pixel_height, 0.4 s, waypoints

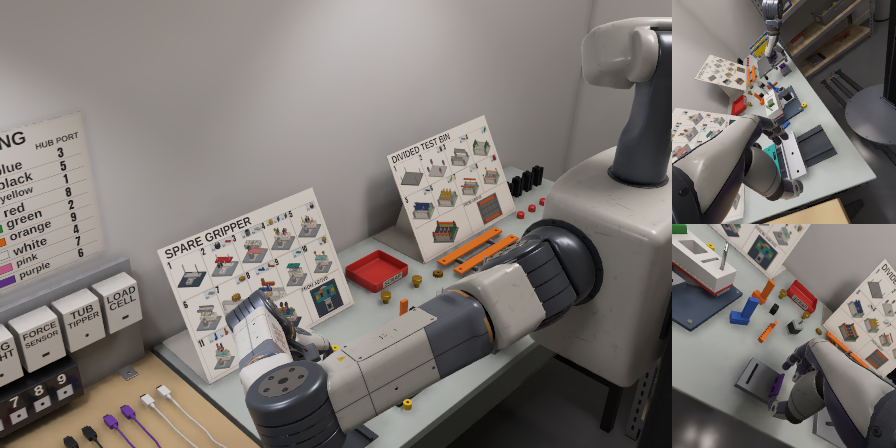R 374 1011 1325, 0 100 0, -69 0 72, 33, tips 14 14 124, 14 79 125, 6 44 74, -10 40 66, -22 39 60. L -44 890 985, 0 100 0, -66 0 -75, 65, tips 15 -7 125, 24 -87 126, 7 -86 126, -10 -40 66, -21 -39 59. Base. Camera 1059, 0 50 87, 100 0 0

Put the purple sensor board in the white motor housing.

R501321048501500499493t501505500i501495500m500500500r500500499l500500500 L310383169500498500499t500500500i500500500m500500500r500500500l500500499
